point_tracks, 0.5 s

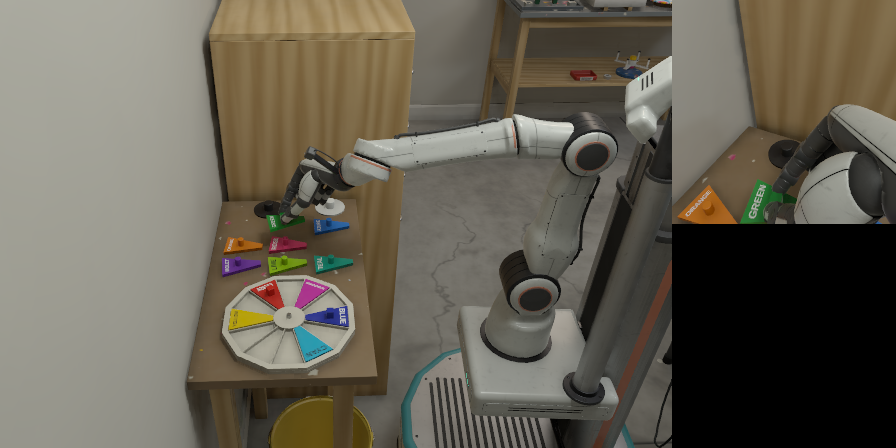R -116 -27 1412, -57 72 39, -19 -58 79, 1, tips 22 50 176, 23 80 178, 10 64 89, -15 60 80, -31 59 73. Camera 881, 0 -81 -58
0: (313.9, 172.3, 1.365)
1: (285.6, 213.8, 1.404)
2: (284.6, 208.8, 1.420)
3: (0.022, 0.050, 0.176)
4: (0.023, 0.080, 0.178)
5: (0.010, 0.064, 0.089)
6: (-0.015, 0.060, 0.080)
7: (-0.031, 0.059, 0.073)

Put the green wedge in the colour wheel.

0: (312.7, 179.5, 1.338)
1: (284.3, 223.2, 1.369)
2: (282.3, 218.1, 1.385)
3: (0.022, 0.060, 0.174)
4: (0.025, 0.070, 0.175)
5: (0.010, 0.063, 0.090)
6: (-0.015, 0.060, 0.079)
7: (-0.030, 0.059, 0.073)
